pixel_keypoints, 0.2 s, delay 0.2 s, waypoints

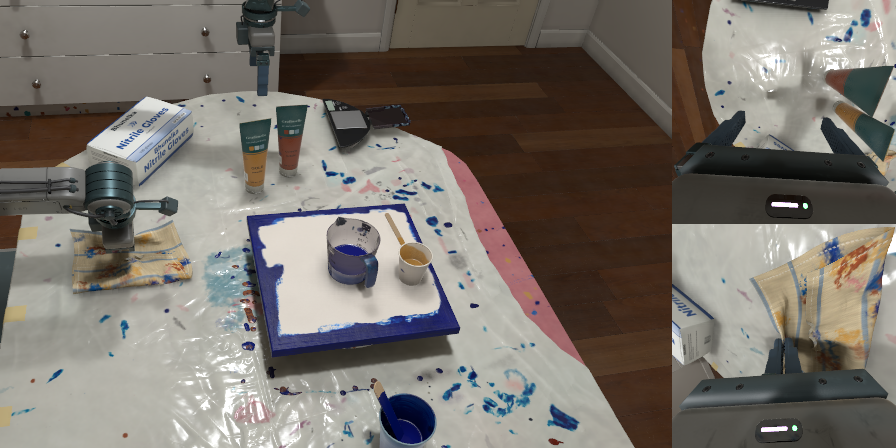R -386 24 1202, -18 37 91, 16 92 -35, 3. L -164 -314 1392, -10 73 68, 22 68 -70, 110. Camera 1648, 10 -73 -68

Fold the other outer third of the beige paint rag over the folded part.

R280527454286531462288554465 L423197500426301500418253500
